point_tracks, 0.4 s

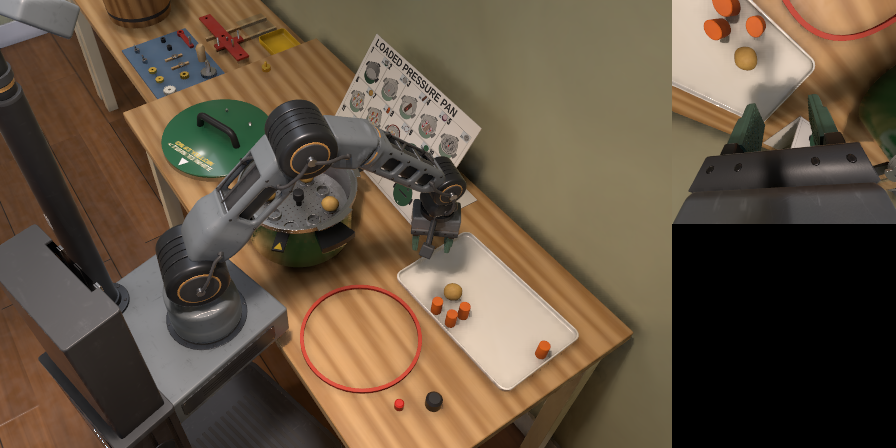R 202 37 1396, 0 63 77, -99 -8 6, 56. Base. Camera 1254, 0 -64 -77
0: (437.4, 203.4, 1.303)
1: (448.3, 242.0, 1.394)
2: (412.5, 239.0, 1.398)
base: (0.000, 0.000, 0.000)

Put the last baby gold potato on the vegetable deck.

0: (464.5, 237.3, 1.324)
1: (473.4, 276.7, 1.409)
2: (438.8, 267.4, 1.424)
